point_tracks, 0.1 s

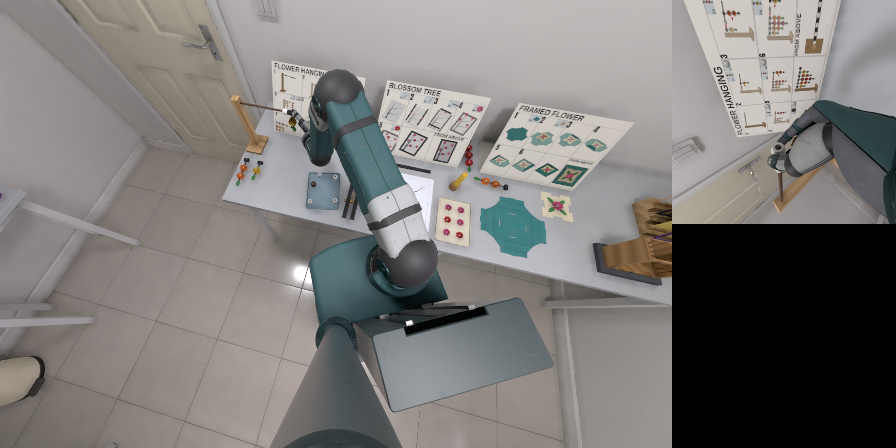R -156 -433 885, -60 -79 -7, 11 -17 98, 8, tips 16 30 124, 15 62 125, 7 44 67. Base. Camera 915, 0 -36 -93
0: (314.2, 138.4, 0.893)
1: (294.6, 112.4, 0.871)
2: (296.6, 114.6, 0.899)
3: (0.016, 0.030, 0.124)
4: (0.015, 0.062, 0.125)
5: (0.007, 0.044, 0.067)
base: (0.000, 0.000, 0.000)

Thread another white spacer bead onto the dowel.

0: (311.5, 137.7, 0.895)
1: (292.1, 112.2, 0.877)
2: (293.6, 113.8, 0.896)
3: (0.016, 0.035, 0.123)
4: (0.015, 0.058, 0.124)
5: (0.007, 0.044, 0.066)
